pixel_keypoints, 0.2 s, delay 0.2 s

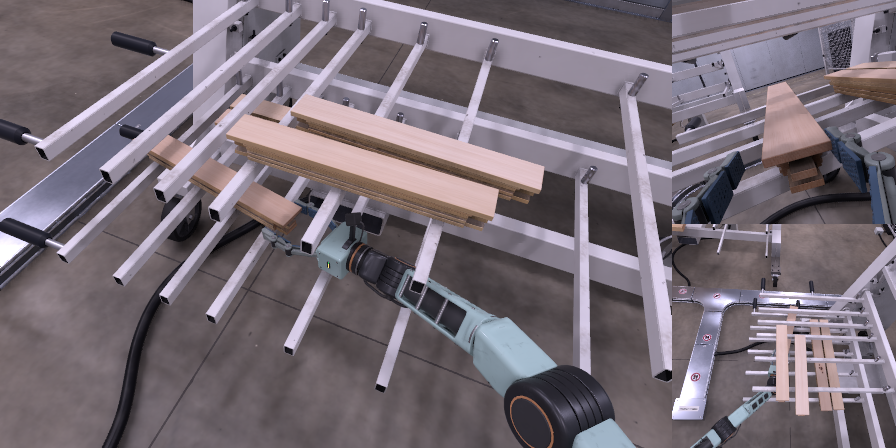R -109 -7 932, -81 -39 44, 59 -58 56, 94. Camera 744, 7 -66 -75

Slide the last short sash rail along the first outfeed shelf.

R489536489428524490460480487
